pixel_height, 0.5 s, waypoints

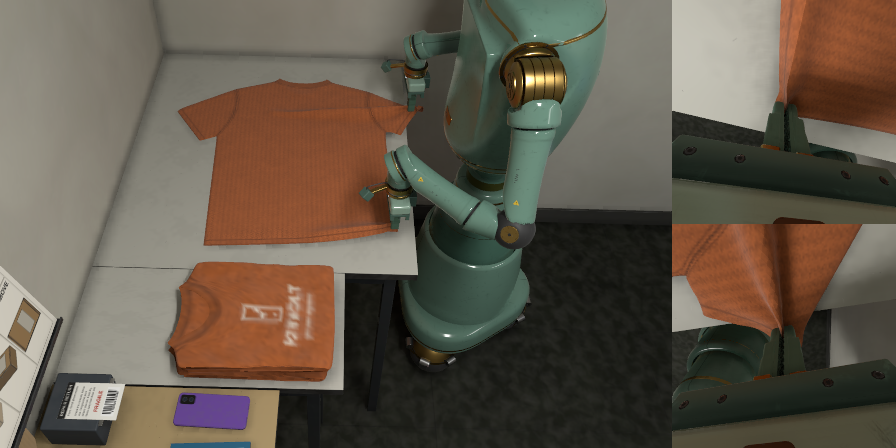R 251 1220 1535, 1 100 0, -5 0 100, 3. L 174 1225 1067, 1 100 1, -5 -1 100, 3. Base. Camera 1255, 1 76 65, 100 -2 0

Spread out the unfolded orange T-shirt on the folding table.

R411105036500500501497 L395222031499500501498 B409500500
